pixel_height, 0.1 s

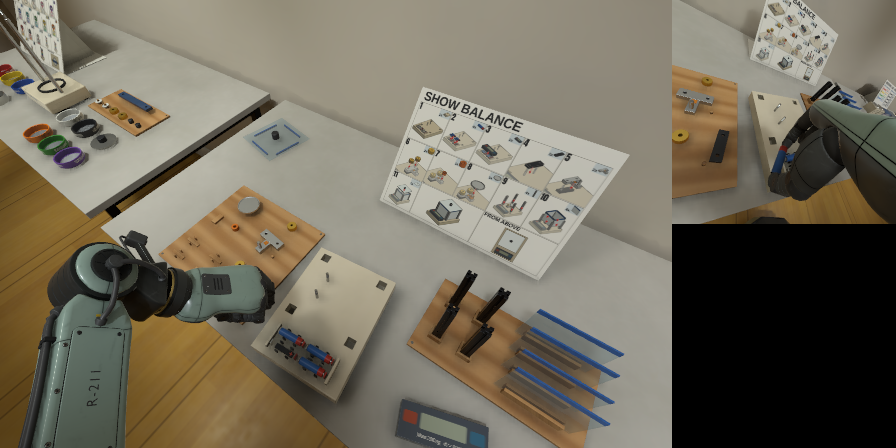R -176 553 233, 0 100 1, 95 0 32, 28, tips 18 24 148, 19 89 150, 8 54 76, -14 52 67. Base. Camera 661, -2 79 61, 100 3 0

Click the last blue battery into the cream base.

R252312106499516499485t500508499i501492499m500500500r500500500
